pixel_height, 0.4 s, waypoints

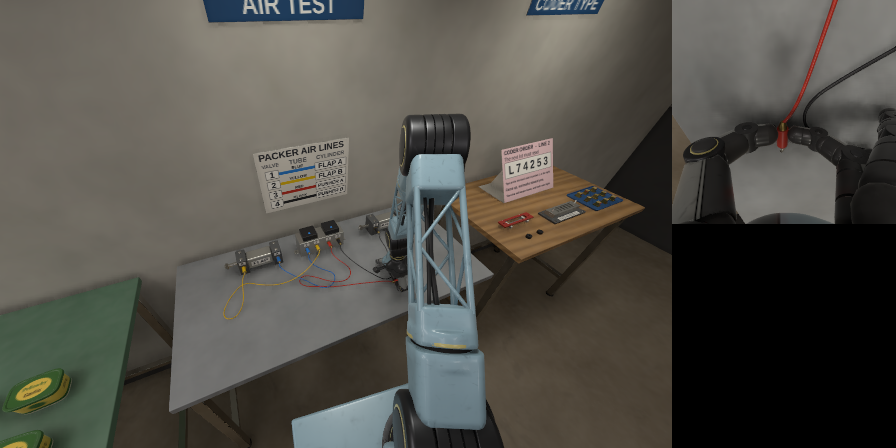R 256 911 678, 12 99 6, -29 -2 96, 10, tips 0 -19 157, 30 121 160, 0 14 160, -30 121 160. Base. Camera 915, 0 65 76, 100 0 0

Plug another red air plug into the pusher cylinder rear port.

R395280008500500500490t500502499i500491507m500496499r500492506 B500500500
